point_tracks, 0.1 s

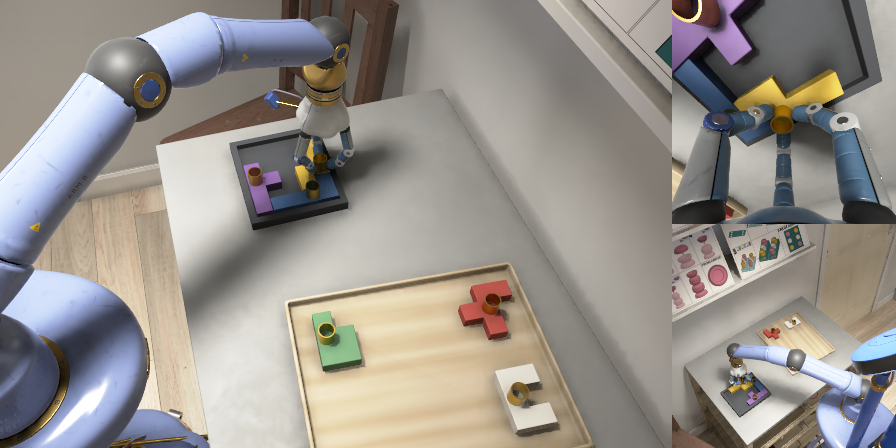R -27 -117 1124, -5 62 78, 71 -53 46, 24, tips 0 -23 146, 17 10 145, -16 9 145. Base. Camera 864, 1 -61 -79
0: (322.3, 108.1, 1.030)
1: (311.4, 164.7, 1.114)
2: (329.1, 153.1, 1.134)
3: (0.000, -0.023, 0.146)
4: (0.017, 0.010, 0.145)
5: (-0.016, 0.009, 0.145)
base: (0.000, 0.000, 0.000)

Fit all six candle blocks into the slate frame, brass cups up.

0: (322.3, 108.0, 1.030)
1: (308.5, 166.6, 1.110)
2: (331.9, 151.1, 1.137)
3: (0.000, -0.028, 0.146)
4: (0.024, 0.014, 0.146)
5: (-0.023, 0.014, 0.146)
